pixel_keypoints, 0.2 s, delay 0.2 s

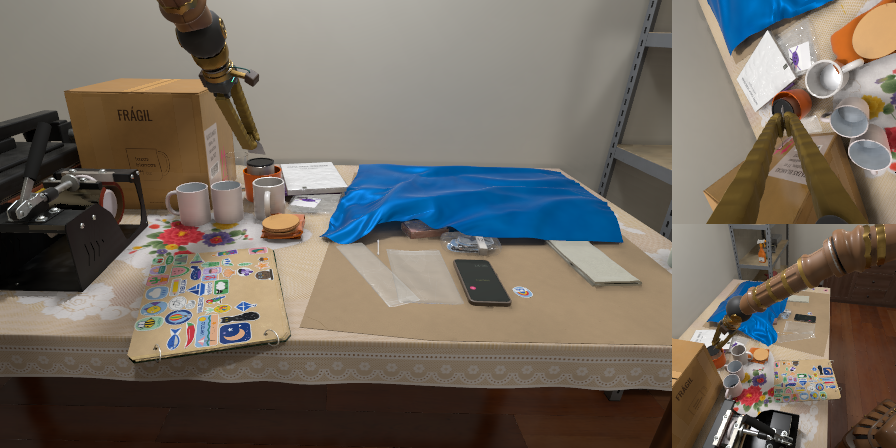R -229 -225 1151, 13 51 85, -24 85 -47, 0. Camera 462, 1 -91 -41

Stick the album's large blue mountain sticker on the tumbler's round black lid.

R405331544418370544417379545
